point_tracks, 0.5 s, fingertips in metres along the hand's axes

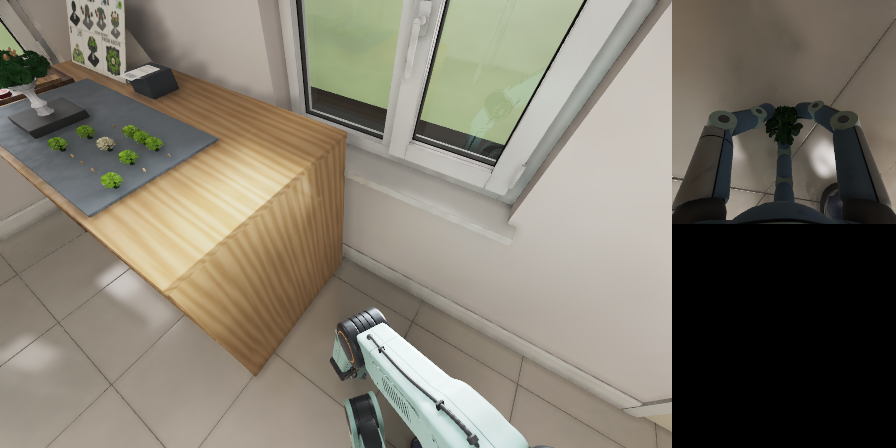R 109 557 1094, 32 42 85, 88 19 -43, 30, tips 0 -21 146, 19 12 146, -21 13 146. Base. Head -12 50. Camera 1253, 0 -64 -77
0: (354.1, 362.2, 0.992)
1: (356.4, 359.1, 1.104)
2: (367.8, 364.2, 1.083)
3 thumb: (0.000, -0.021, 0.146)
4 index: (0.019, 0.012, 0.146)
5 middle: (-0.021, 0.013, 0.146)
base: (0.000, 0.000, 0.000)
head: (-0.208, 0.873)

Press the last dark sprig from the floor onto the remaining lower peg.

0: (354.8, 358.9, 0.957)
1: (358.8, 356.9, 1.066)
2: (367.1, 360.5, 1.051)
3 thumb: (0.000, -0.013, 0.143)
4 index: (0.011, 0.006, 0.143)
5 middle: (-0.011, 0.006, 0.142)
